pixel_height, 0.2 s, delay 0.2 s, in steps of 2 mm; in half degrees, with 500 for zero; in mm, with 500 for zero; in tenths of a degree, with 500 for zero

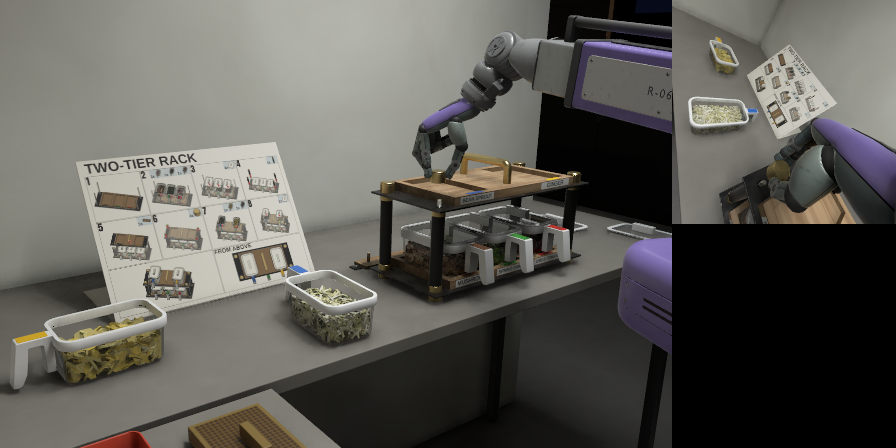R 185 222 1156, 0 100 -1, -95 0 32, 21, tips 14 29 122, 24 64 123, 6 65 123, -8 28 64, -17 31 56. Base. Camera 1274, 0 27 96, 100 0 0

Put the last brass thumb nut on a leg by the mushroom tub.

R438171524500500500485t501513496i499494499m500493497r500500500l500500501
